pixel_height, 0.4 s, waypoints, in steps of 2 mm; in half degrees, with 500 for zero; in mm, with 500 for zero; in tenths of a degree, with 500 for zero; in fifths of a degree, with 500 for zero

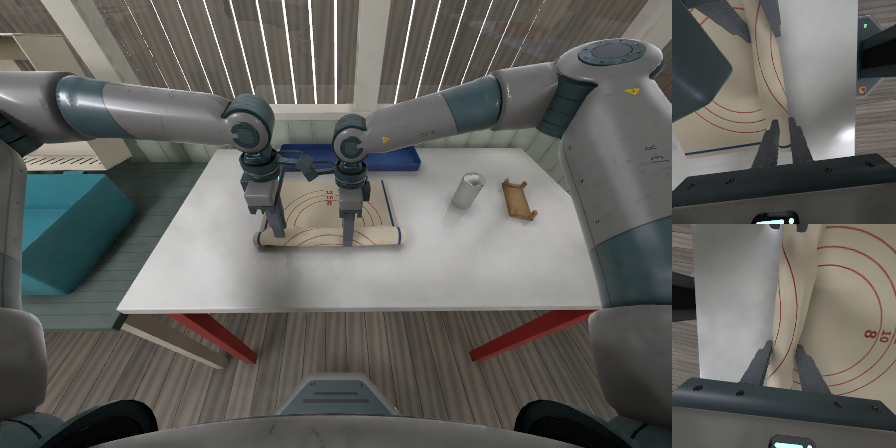R 30 468 369, 0 100 -9, -1 9 100, 43. L -137 422 352, 0 100 0, 1 0 -100, 18. Base. Head 0 49. Camera 1334, 0 75 66, 100 0 0

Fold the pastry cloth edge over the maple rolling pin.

R346231433467500499496 L279230453500500500500 B500500500
